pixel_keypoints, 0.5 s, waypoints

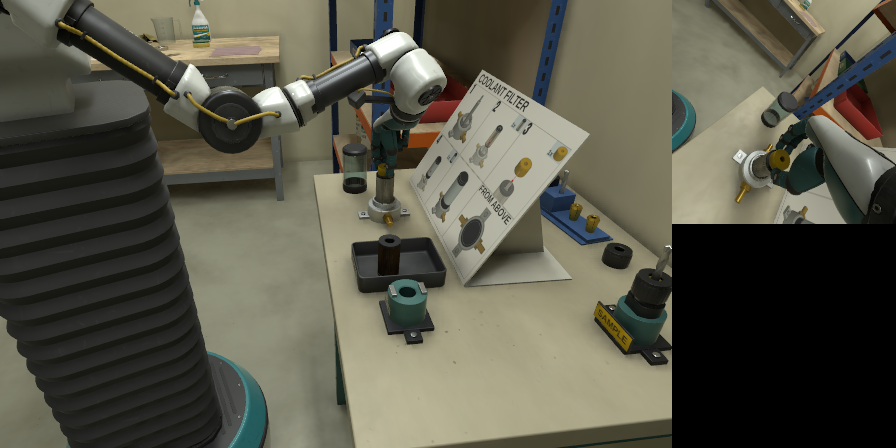R 102 -118 920, 2 86 51, -23 -49 84, 26, tips 15 25 124, 24 66 125, 6 67 126, -10 41 66, -21 39 60. Base. Camera 491, -2 -86 -52

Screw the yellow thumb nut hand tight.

R550328498543416512553411487t506544479i497479492m499477489r500500495l502500495 B500500500
